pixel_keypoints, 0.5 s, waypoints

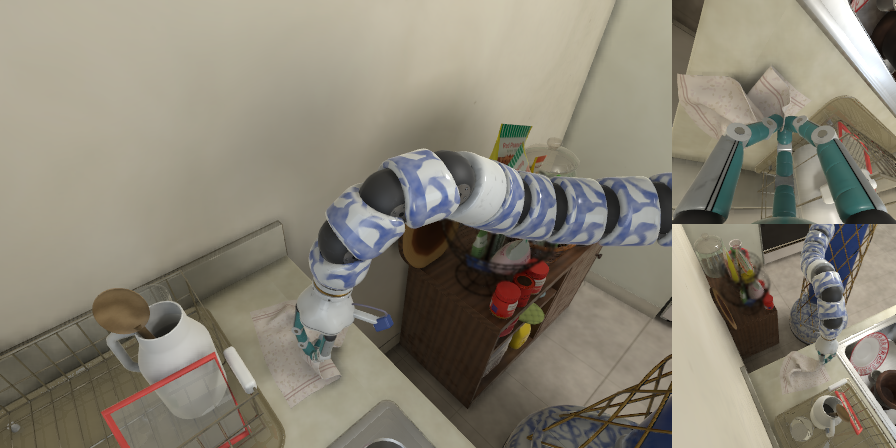R -36 212 634, -20 79 58, -69 31 -65, 0, tips 0 -9 148, 5 4 148, -5 4 148. Camera 1573, -4 -77 -64

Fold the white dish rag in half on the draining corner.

R508588505507650523479673485t500531478i467479467m535479466
